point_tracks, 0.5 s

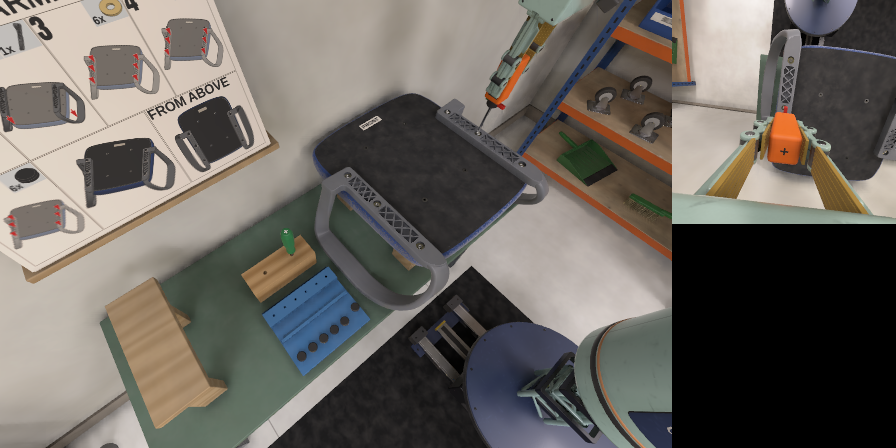R 384 -327 709, -5 43 90, -79 54 -30, 41. Base. Camera 841, -1 -50 -87
0: (537.3, 27.2, 0.600)
1: (512.0, 74.2, 0.718)
2: (495.2, 85.0, 0.700)
base: (0.000, 0.000, 0.000)

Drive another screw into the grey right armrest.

0: (535.3, 30.2, 0.606)
1: (508.0, 78.9, 0.720)
2: (497.0, 85.9, 0.707)
